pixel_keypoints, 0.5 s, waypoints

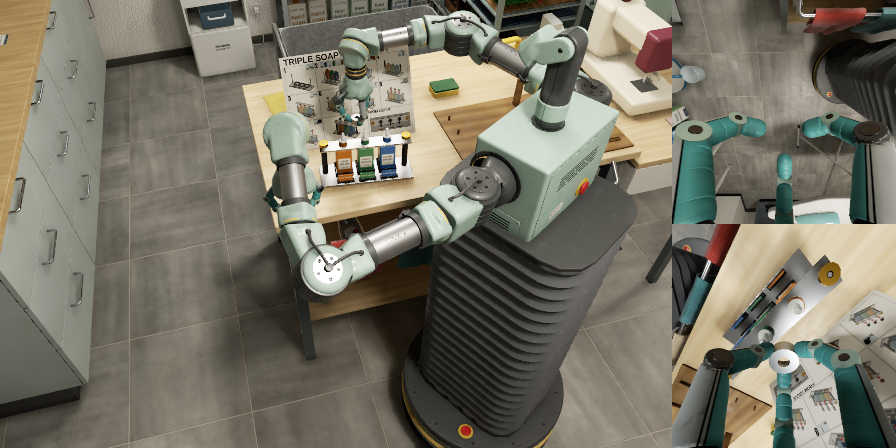R 62 -314 1685, 4 68 74, -37 -67 64, 26, tips 0 -20 145, 18 11 145, -19 11 146. L -83 -16 1260, 4 67 74, 73 -53 44, 44, tips 0 30 132, 26 -15 133, -26 -15 133. Base. Camera 1231, -4 -67 -74

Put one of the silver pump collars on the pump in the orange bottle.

R504302494509357498503350491t500516492i478489488m523487486 L456429500471478499452498501t500500500i500500500m500500500 B500500500
